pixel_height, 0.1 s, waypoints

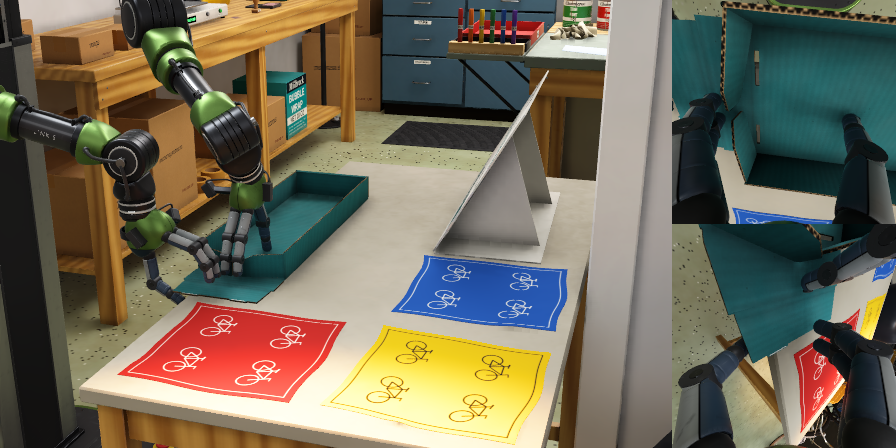R -242 609 1419, 63 74 -22, 70 -67 -25, 64, tips 0 -41 145, 12 40 147, -12 40 147. L -159 599 1527, -3 100 -8, 33 8 94, 126, tips 0 76 145, 12 -74 146, -12 -74 146. Base. Camera 621, 0 34 94, 100 1 0

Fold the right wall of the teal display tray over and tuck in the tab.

R194284013500499501501t500500500i500501500m500501500 L249256018499500500500t500499500i500501500m500501500 B500500500
